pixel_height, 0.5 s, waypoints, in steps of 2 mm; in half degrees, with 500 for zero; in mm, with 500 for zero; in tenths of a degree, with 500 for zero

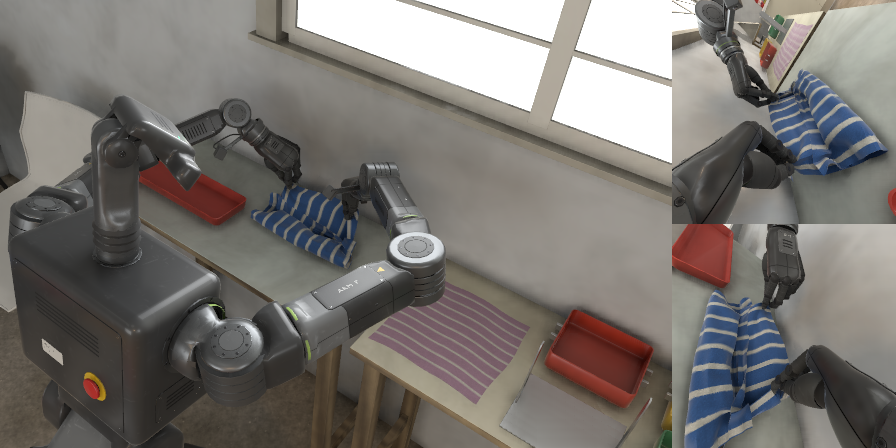R 101 904 1122, 6 99 9, -33 -6 94, 0, tips 17 57 121, 26 50 126, 5 50 120, -10 43 56, -22 42 51. L -57 904 1245, 27 93 27, -84 8 54, 0, tips 17 -43 124, 26 -52 126, 5 -47 125, -11 -43 56, -22 -42 51. Base. Camera 1757, 4 64 77, 100 -7 0

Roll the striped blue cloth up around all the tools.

R353215423501490498500t501512493i494488495m500507503r500500501l500500500 L289181423498500502501t501477490i494515493m500510494r501501500l500500500 B500500500
